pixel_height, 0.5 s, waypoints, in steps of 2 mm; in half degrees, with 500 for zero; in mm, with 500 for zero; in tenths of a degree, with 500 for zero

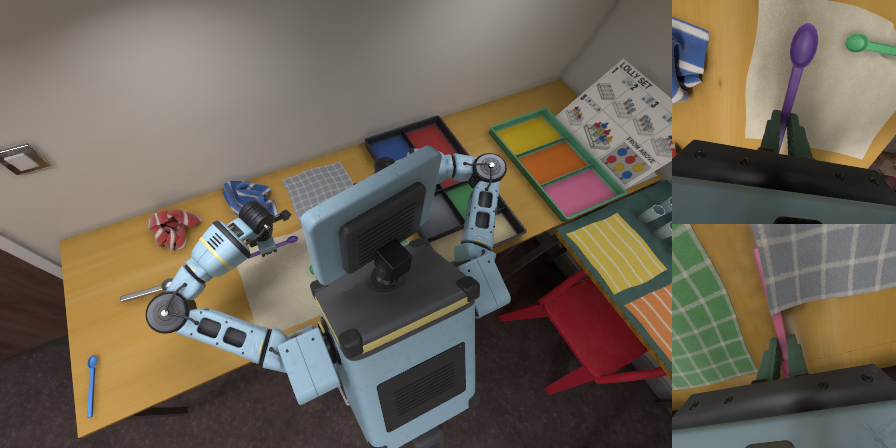R 194 1106 664, 0 100 0, -36 0 93, 11. L -177 1025 444, 0 100 0, 41 0 -91, 11. Base. Camera 1943, 4 89 46, 100 -4 0

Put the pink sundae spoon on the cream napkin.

R378205435499497500497 L266247459500500500497 B500500500
